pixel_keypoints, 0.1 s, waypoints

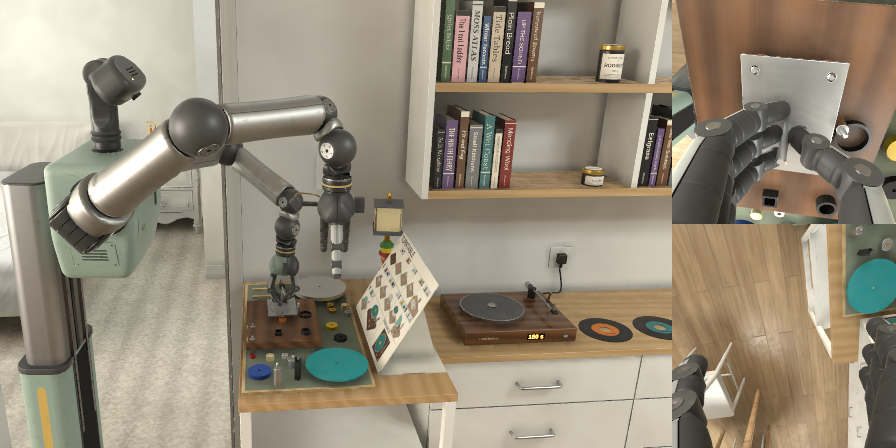R -1 70 1371, -2 95 32, -3 -32 95, 126, tips 0 -75 145, 23 74 147, 0 74 147, -23 74 147. L -169 229 2016, -10 95 30, 99 6 14, 3, tips 0 12 145, 23 -4 145, 0 -8 147, -23 -5 145. Base. Camera 954, 2 -95 -32

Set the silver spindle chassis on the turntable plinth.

R500467500500568500497530500 L448557501448611501443610501t500495498i500500500m500508496r500500500 B500500500
